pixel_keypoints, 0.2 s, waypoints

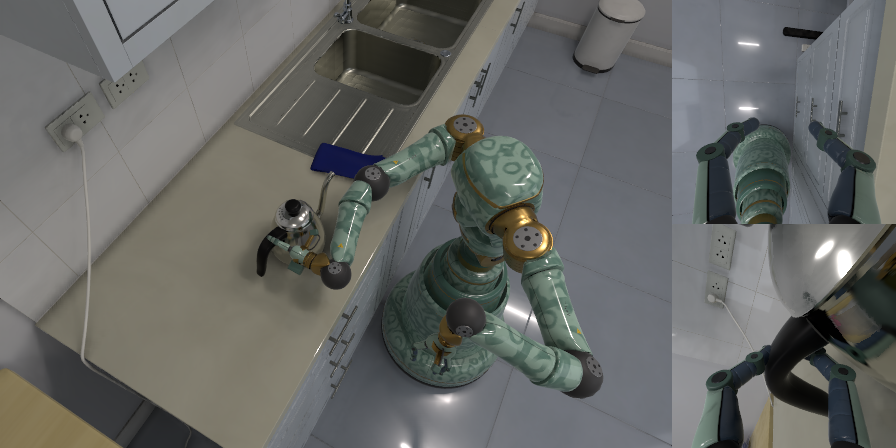R -145 35 1051, -84 -42 33, 26 23 94, 13, tips 0 -12 95, 0 12 96. L 177 279 914, -27 68 68, -86 -49 15, 38, tips 0 25 96, 0 -24 97. Camera 1869, 0 -55 -84

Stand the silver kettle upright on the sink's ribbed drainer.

R479554489434516495438519484t500533472i500461454 L614661500i500499499
